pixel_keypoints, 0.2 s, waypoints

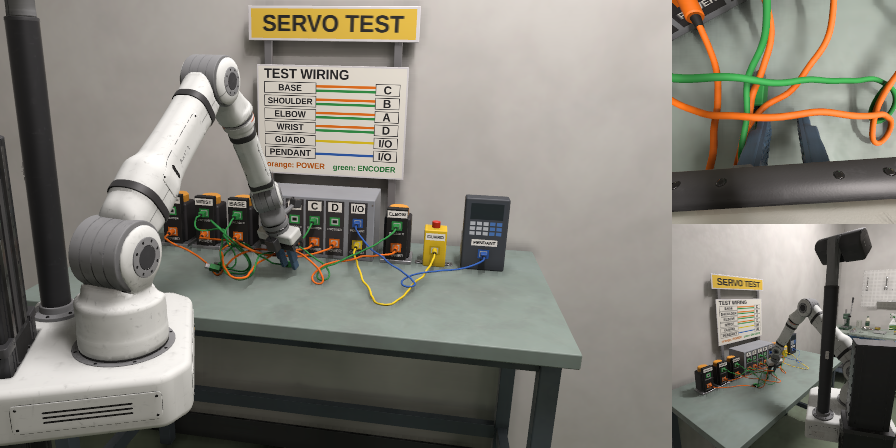R -127 107 1552, 21 78 59, 84 16 -51, 26. Base. Camera 557, 2 -96 -27

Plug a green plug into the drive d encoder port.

R437499504442547503456552504 B501500500
